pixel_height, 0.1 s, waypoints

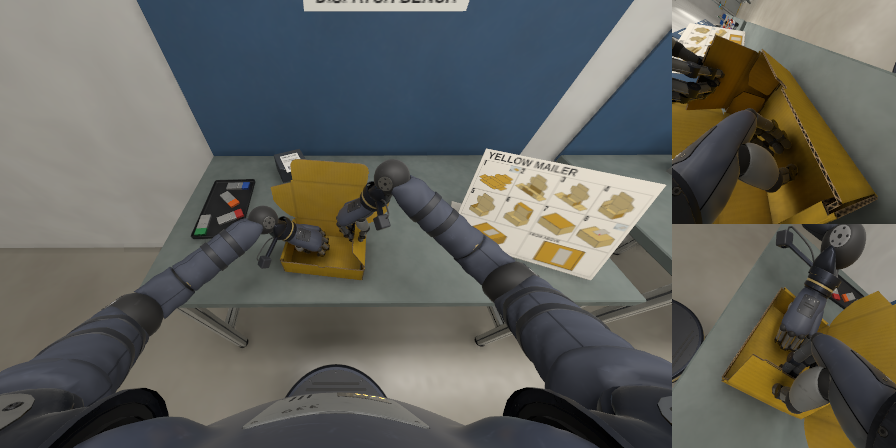R 55 517 362, 22 98 -4, -96 22 15, 0, tips 15 34 123, 21 48 124, 4 49 123, -13 49 122, -27 52 110. L -73 627 384, 5 96 26, -99 1 13, 22, tips 15 -28 124, 21 -65 125, 4 -65 125, -13 -66 122, -27 -68 109. Base. Head 0 52. Camera 646, 0 78 62, 100 0 0

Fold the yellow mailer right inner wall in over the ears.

R370238129504501522500t502518493i499493496m500499499r501496498l500496498 L313253008500500502506t500500500i501488502m500500500r500499500l500500500 B500500500 E498500
